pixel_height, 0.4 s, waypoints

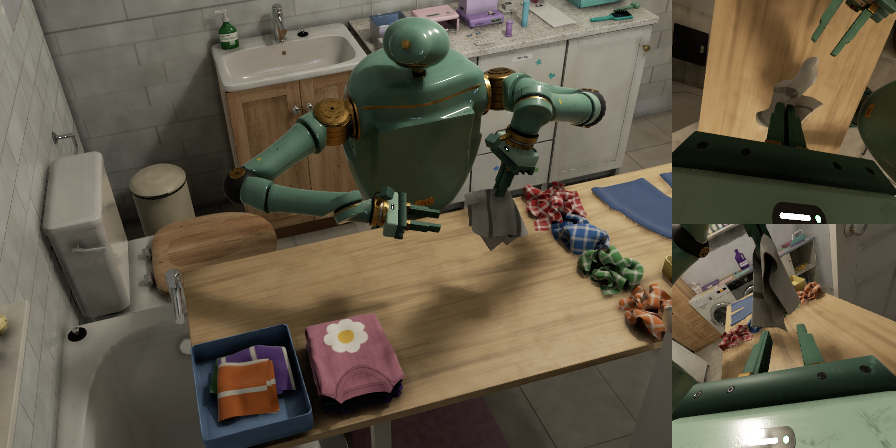R 161 1021 1295, 97 23 -4, -7 14 -99, 35. L 304 932 1280, -28 96 -9, -31 0 95, 2. Base. Camera 1243, -4 62 79, 100 7 0

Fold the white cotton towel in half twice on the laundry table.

R436216224511505505500 L498188313500476500501 B500500500
